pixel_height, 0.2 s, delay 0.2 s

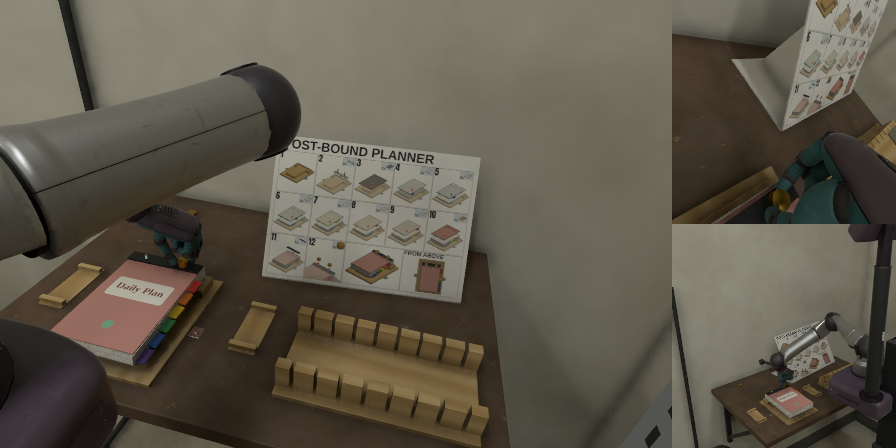R -257 512 650, -1 100 1, 94 0 33, 6, tips 16 32 124, 16 62 125, 7 45 63, -10 43 56, -22 42 51. Base. Camera 592, 4 53 84, 100 -7 0

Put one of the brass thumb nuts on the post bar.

R181259080498615499494t502517494i502485495m500500500r500500500l500500500 B500500500
